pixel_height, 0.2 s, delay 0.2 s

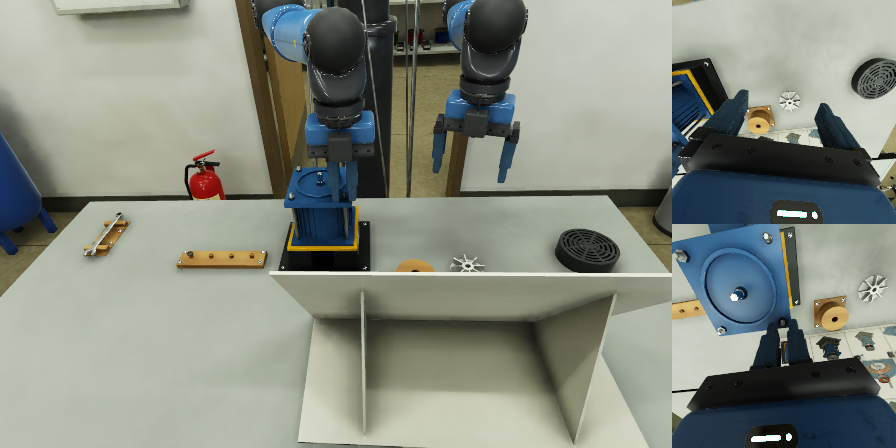R -9 353 522, 0 100 0, 100 0 -4, 15. L 202 356 573, 0 100 0, 92 0 -38, 94. Camera 525, -4 63 78, 100 6 0

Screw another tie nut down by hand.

R345190171500453500500 L468167169
